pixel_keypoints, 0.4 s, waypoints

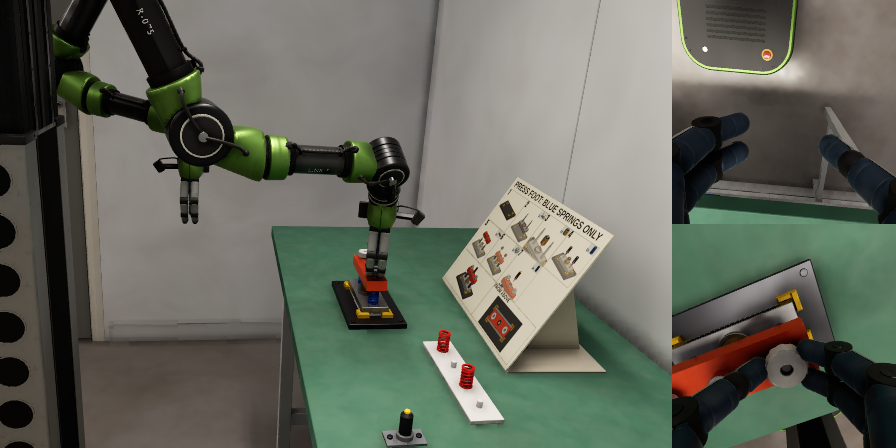R 82 88 1246, -8 97 25, -11 24 -97, 20, tips 0 -19 145, 12 17 146, -12 19 146. L -349 -26 1473, -6 96 26, -14 -26 95, 50, tips 0 34 145, 12 -33 147, -12 -33 147. Base. Camera 1366, 7 -95 -30

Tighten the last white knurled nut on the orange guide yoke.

R547479497547560496531565504t500498500i500502500m500502500 L355409500t500500500i500500500m500500500 B500500500
